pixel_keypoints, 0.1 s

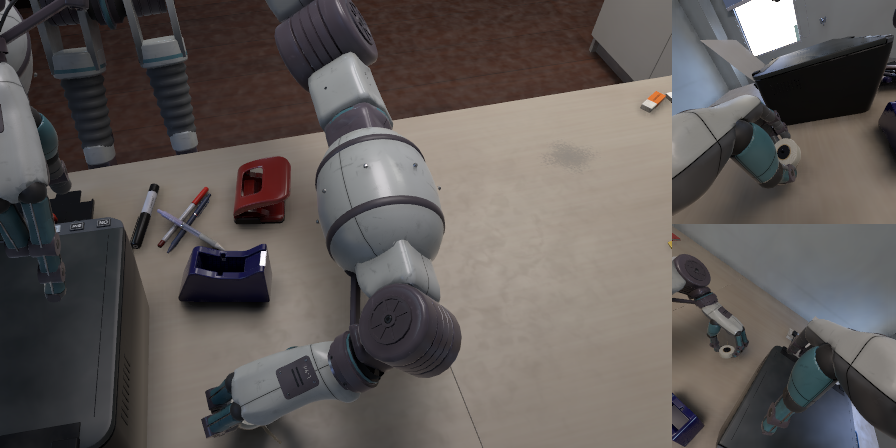R -283 7 590, -1 64 77, 24 75 -62, 83, tips 21 -14 152, 22 125 154, 8 54 93. L -105 224 729, -34 49 81, 85 -21 48, 44, tips 22 -24 153, 34 -89 155, 9 -88 154. Camera 764, 1 -64 -77

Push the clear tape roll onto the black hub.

R170377500223452502218573498t500500500i500504498m500500500 L451741492430761487397788490t501483497i499510498m500509498
